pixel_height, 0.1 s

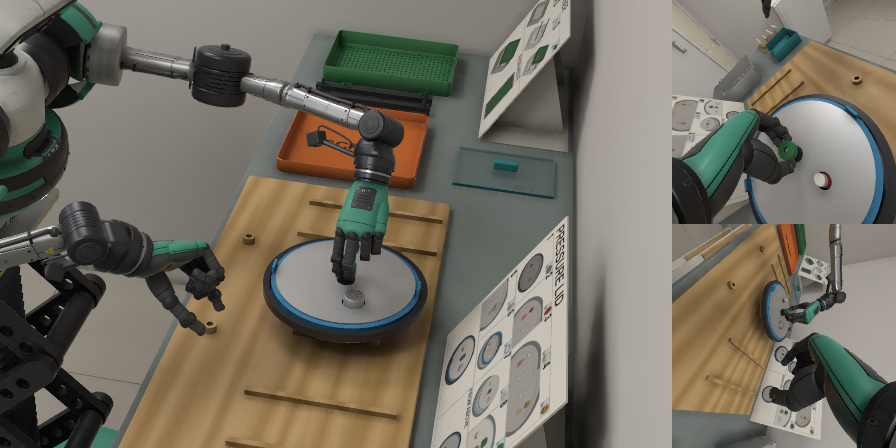R -117 932 1191, 60 76 -24, 37 0 93, 24, tips 15 20 124, 15 74 126, 6 43 74, -10 40 66, -21 40 59. L 82 1034 1466, -1 100 -1, 24 1 97, 23, tips 15 -29 124, 24 -67 125, 6 -65 124, -10 -43 56, -22 -42 51. Base. Camera 1149, 3 55 84, 100 -6 0

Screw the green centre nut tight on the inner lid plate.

R206313217500500500501t500500500i500500500m500501500r500500499l500500499 L347263116501497500499t500501500i500499500m500499500r500500500l500500500
